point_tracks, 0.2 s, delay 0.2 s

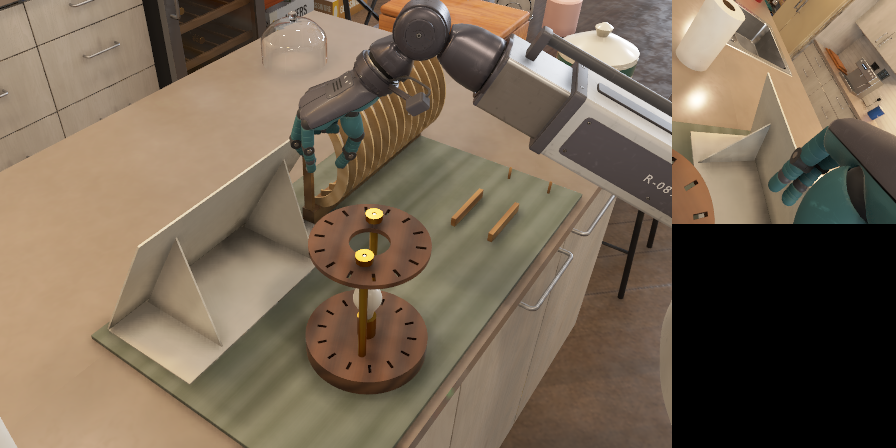R -18 -90 942, -9 69 72, -99 4 -16, 27, tips 15 23 122, 24 66 123, 6 63 123, -9 31 78, -18 32 70. Base. Camera 1776, -1 -77 -64
0: (329.1, 88.7, 0.855)
1: (338.4, 158.9, 0.945)
2: (305.8, 159.6, 0.938)
3: (0.015, 0.023, 0.122)
4: (0.024, 0.066, 0.123)
5: (0.006, 0.063, 0.123)
6: (-0.009, 0.031, 0.078)
7: (-0.018, 0.032, 0.070)
base: (0.000, 0.000, 0.000)

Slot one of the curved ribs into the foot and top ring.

0: (332.7, 65.4, 0.906)
1: (331.3, 130.1, 1.001)
2: (313.2, 131.7, 0.993)
3: (0.016, 0.033, 0.121)
4: (0.023, 0.059, 0.123)
5: (0.006, 0.059, 0.122)
6: (-0.009, 0.031, 0.077)
